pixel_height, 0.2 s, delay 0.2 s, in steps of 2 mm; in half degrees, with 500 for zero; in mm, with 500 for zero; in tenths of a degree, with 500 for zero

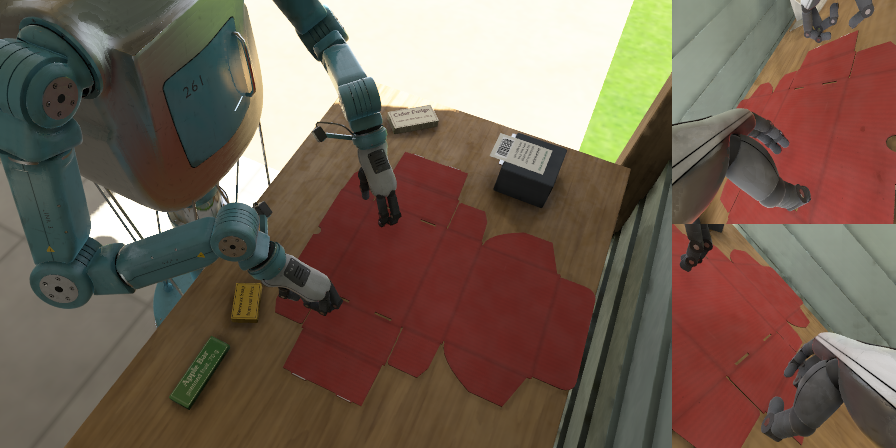R -48 847 430, 0 100 0, 94 0 -35, 20, tips 16 21 108, 17 68 107, 6 44 74. L 76 853 651, 0 100 0, -46 0 89, 59, tips 15 -10 124, 21 -84 126, 4 -84 125. Base. Camera 1689, 0 81 58, 100 0 0

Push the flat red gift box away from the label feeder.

R306285419500504500497t501504499i500502501m500500501 L382216414500534501499t500500500m500500500 B500500500
